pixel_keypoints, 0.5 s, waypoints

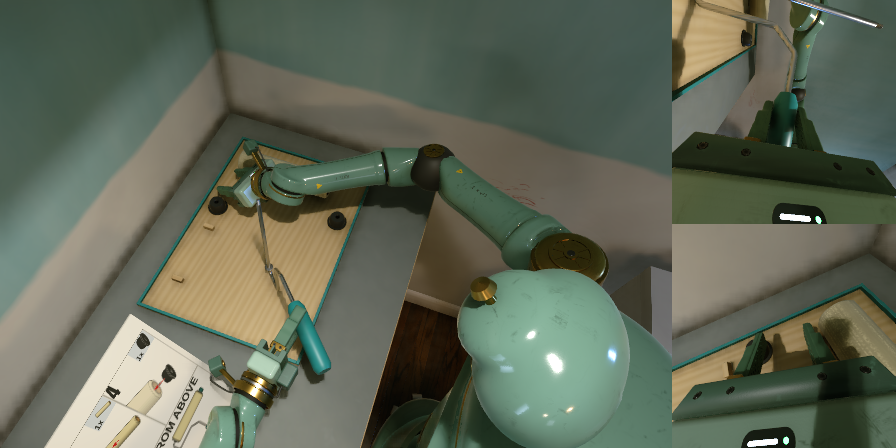R -244 -99 1061, -71 -9 69, 55 -69 47, 52. L -66 164 794, 46 -74 49, 5 -53 -85, 31. Base. Camera 911, 5 -53 -84

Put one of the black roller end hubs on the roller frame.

R425443498382465489400429495 L425731499461632506462645495 B500500500
